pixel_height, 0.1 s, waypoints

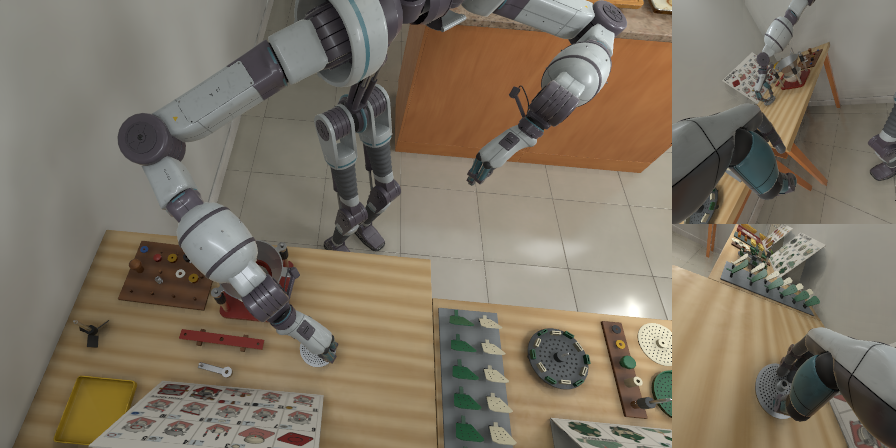R -18 1088 249, 4 100 -2, 81 -4 -58, 30, tips 21 33 153, 34 83 154, 9 83 154. L 435 887 674, -3 100 1, 79 2 61, 23, tips 21 -28 153, 22 -88 154, 9 -54 93. Base. Camera 1113, 3 87 50, 100 -3 0

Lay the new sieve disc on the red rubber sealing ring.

R315344021500500500499t500500500i500500500m500500500 L479174225500500500501t500499500i500500500m500500499 B500500500
